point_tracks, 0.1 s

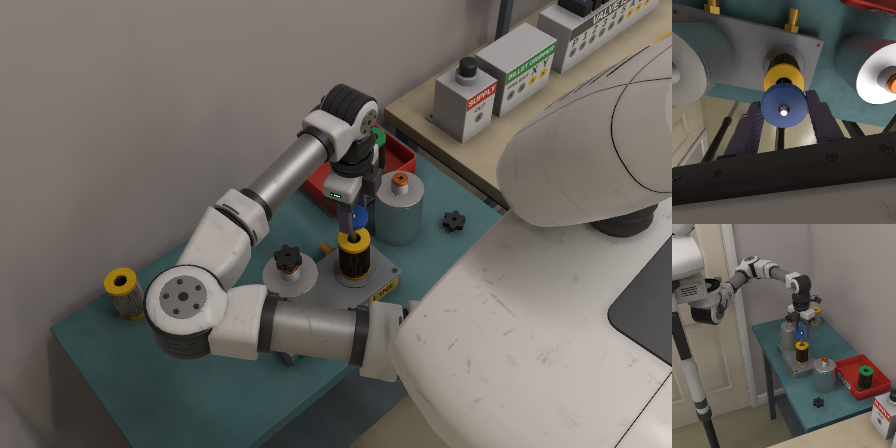R 28 -16 1159, 4 63 78, 41 -72 56, 47. Base. Camera 1091, -4 -63 -78
0: (350.0, 162.6, 1.066)
1: (343.7, 228.0, 1.140)
2: (360.0, 199.0, 1.178)
base: (0.000, 0.000, 0.000)

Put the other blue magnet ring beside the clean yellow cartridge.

0: (349.5, 153.5, 1.050)
1: (344.5, 218.1, 1.128)
2: (358.5, 193.3, 1.160)
